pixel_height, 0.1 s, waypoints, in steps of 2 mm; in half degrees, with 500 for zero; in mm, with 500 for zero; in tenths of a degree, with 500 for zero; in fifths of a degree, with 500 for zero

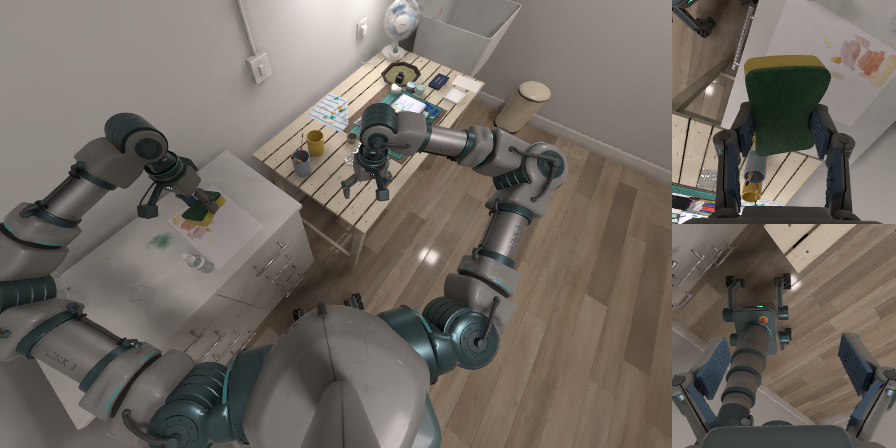R 82 528 353, 0 100 0, 97 0 25, 96. L -350 506 298, -2 100 -2, -96 -1 28, 51. Base. Head -14 64. Camera 1590, 0 90 43, 100 0 0

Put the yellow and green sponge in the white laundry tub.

R363190531500500500500 L200204542500500500499 B500497495
